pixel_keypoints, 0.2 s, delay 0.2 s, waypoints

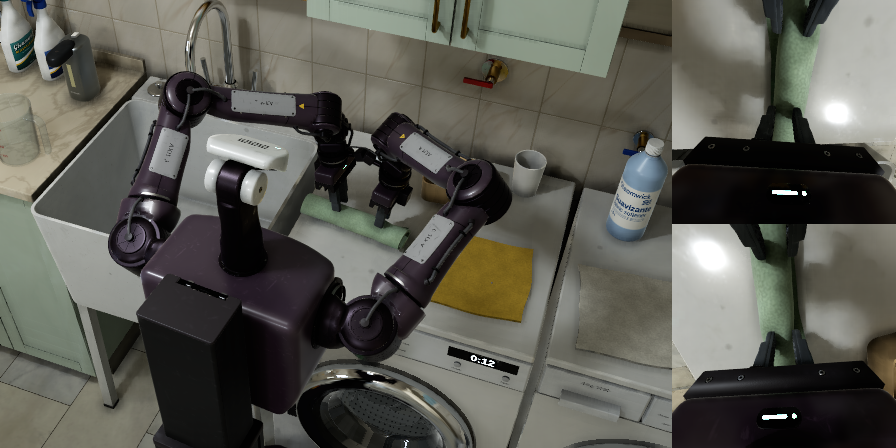R 106 -14 1869, -14 66 74, 46 -62 64, 24. L 9 -52 1902, 10 75 66, -45 62 -64, 24. Base. Camera 1361, 1 -71 -70

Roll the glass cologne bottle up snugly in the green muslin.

R558428505545491506552476503 L500397505501466506509452504 B500500500
